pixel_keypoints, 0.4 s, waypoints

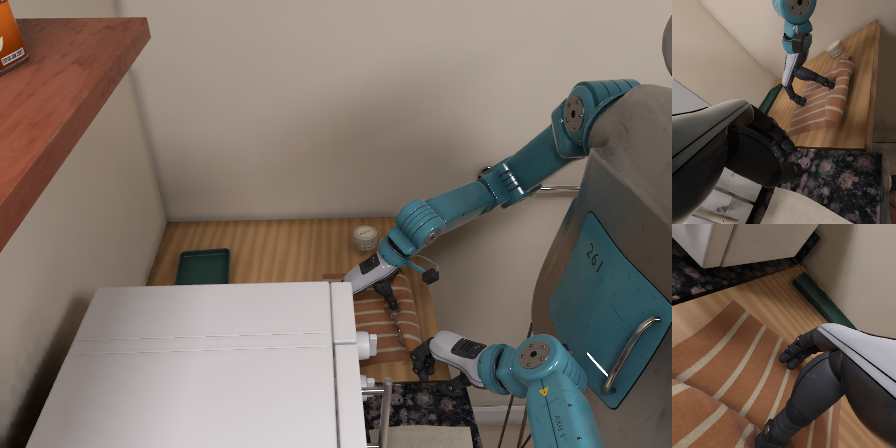R 54 174 1062, 4 79 61, -99 11 -8, 86, tips 5 -15 121, 21 86 126, 4 86 125. L 159 241 851, -18 67 72, 72 59 -37, 18, tips 15 -31 125, 21 -63 126, 4 -63 125. Base. Camera 1704, 0 -80 -60

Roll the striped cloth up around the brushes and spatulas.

R523554494552619495495629494t500500500i500500500m500500500 L614654517601731511577705513t500504500i500496500m500496500 B500500500
